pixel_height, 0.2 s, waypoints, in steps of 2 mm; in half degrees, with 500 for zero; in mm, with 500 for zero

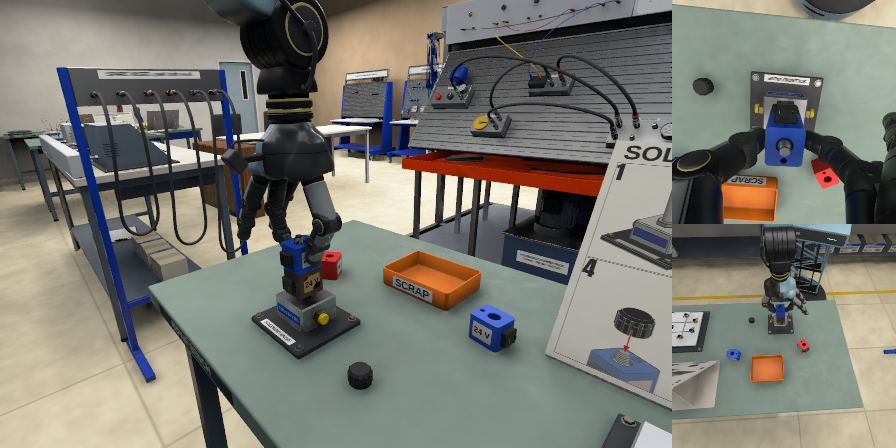R -60 203 495, 0 100 0, -68 0 73, 33, tips 0 -29 175, 30 110 168, 0 27 177, -30 110 168. Camera 1135, -1 33 95, 100 4 0

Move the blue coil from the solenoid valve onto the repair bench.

R299244466500500500485t500531487i500492505m500454476r500492505
